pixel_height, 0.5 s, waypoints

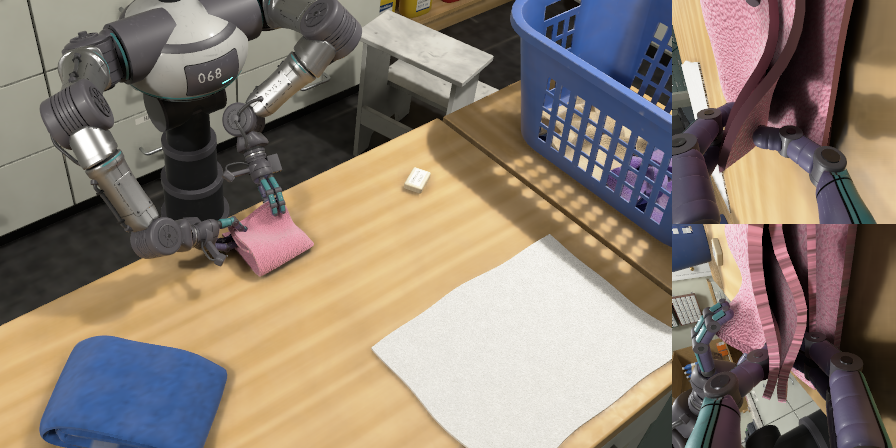R -108 1049 1012, 71 45 55, -36 89 -27, 1, tips 0 -6 97, 8 7 98, -8 6 98. L -53 1051 1068, 35 61 -71, -26 79 55, 8, tips 0 -11 85, 8 -30 97, -8 -30 97. Camera 1076, 4 71 70, 100 -5 0

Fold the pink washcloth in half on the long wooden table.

R239232027500500500499t500523486i500482490m500481490 L273210028499500500552t500550509i500496500m500496500
